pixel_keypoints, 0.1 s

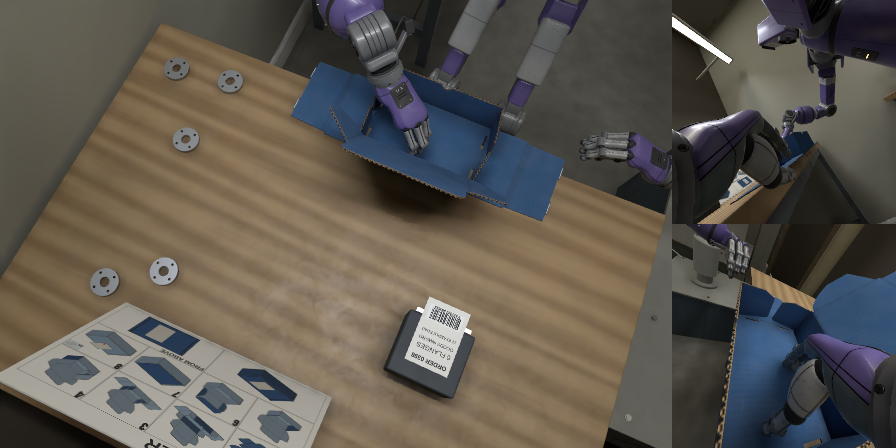R 145 -197 1078, 6 28 96, 57 78 -27, 81, tips 15 -3 124, 21 92 126, 4 94 125, -13 94 122. L 508 -149 1063, -80 -7 60, 52 40 75, 17, tips 15 -31 125, 21 -63 126, 4 -63 125, -12 -63 121. Base. Camera 1792, -1 -29 -96

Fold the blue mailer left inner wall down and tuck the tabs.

R572313512556335509582380512t500504501i500500500m500500501r500500500 L812398533746406528744389521t500507500i500493500m500493500r500493500
